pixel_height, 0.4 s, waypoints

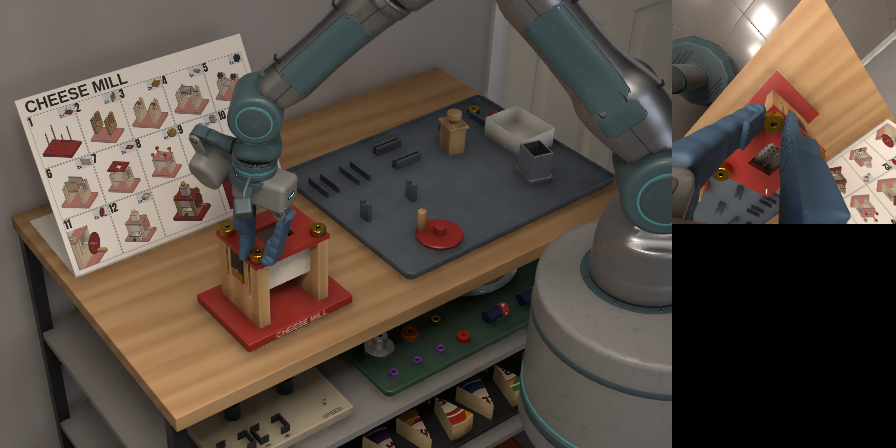R -119 1009 1316, -8 100 4, -90 -9 43, 24. Base. Camera 1165, 0 59 81, 100 -1 0

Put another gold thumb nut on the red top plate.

R251247155500548500476 B500500500
